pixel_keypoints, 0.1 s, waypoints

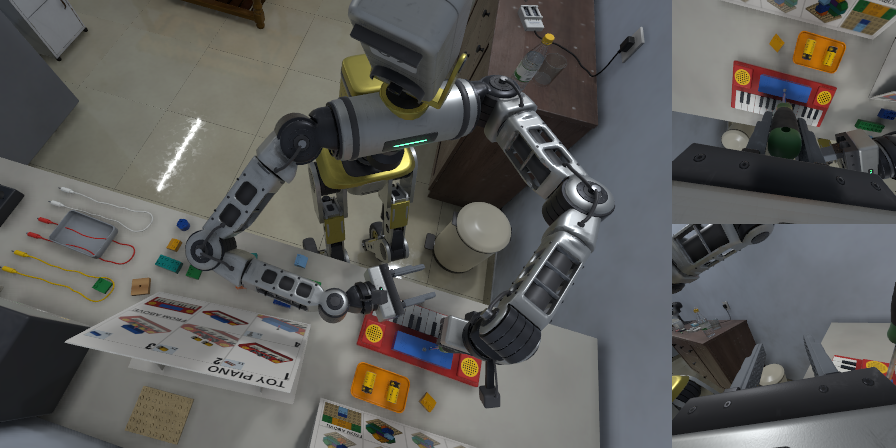R 194 128 744, 96 -20 21, 27 89 -37, 54. L 231 236 660, -5 40 92, -95 -30 7, 33. Base. Camera 937, 6 -40 -92

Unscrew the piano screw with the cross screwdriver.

R536605501580562501591609501 L643670501609662508622692493 B500500500
